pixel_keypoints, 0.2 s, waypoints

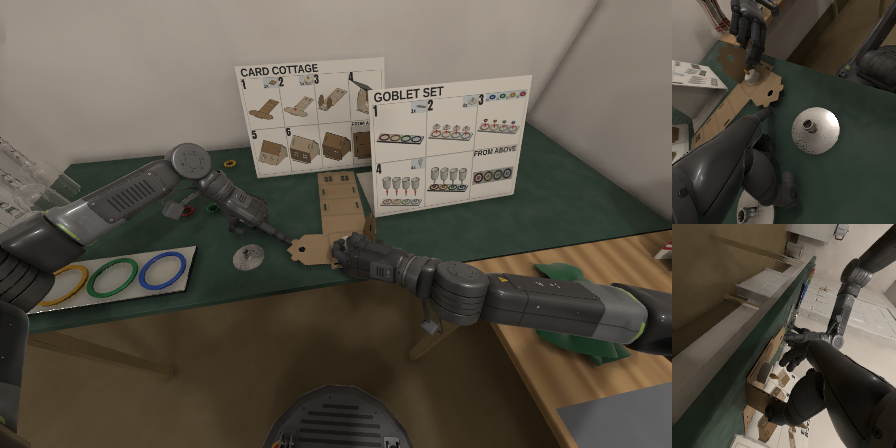R 49 45 517, -15 -43 89, -99 13 -10, 61, tips 16 7 124, 24 83 125, 6 83 125, -10 40 64, -22 40 58. L -210 32 597, -11 62 77, -98 -18 1, 61, tips 16 -18 107, 27 -144 97, 6 -43 74, -10 -40 66, -22 -39 60. Base. Head 3 40. Camera 473, -1 -64 -77

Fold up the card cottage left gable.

R536581502536526501503533502t499505500i500500499m500500500r500500502l500500501 L409469500401513500434522500t500500500i501498498m500500500r500500500l500500500 B500500500
